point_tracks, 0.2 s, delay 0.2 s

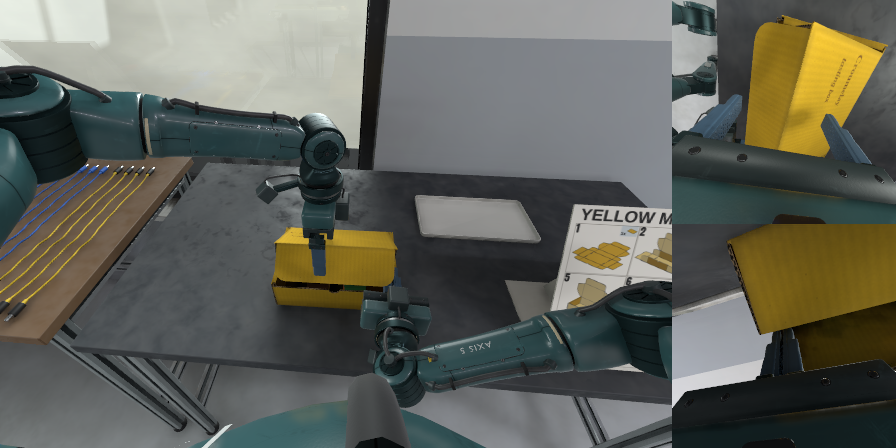R 109 100 594, 9 -55 83, -99 -11 4, 2. L -24 40 554, 0 73 68, 8 -68 73, 102. Base. Head 6 43. Camera 576, 0 -73 -68
0: (394.3, 323.4, 0.494)
1: (395.5, 273.9, 0.593)
2: (384.5, 272.7, 0.594)
10: (320.2, 192.2, 0.472)
11: (325.5, 222.1, 0.598)
12: (318.5, 270.7, 0.509)
base: (0.000, 0.000, 0.000)
head: (0.100, 0.751)

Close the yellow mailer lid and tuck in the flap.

0: (394.9, 323.2, 0.494)
1: (398.7, 274.5, 0.594)
2: (382.2, 272.6, 0.595)
10: (320.4, 206.2, 0.484)
11: (325.7, 230.4, 0.611)
12: (318.9, 280.7, 0.525)
head: (0.098, 0.751)
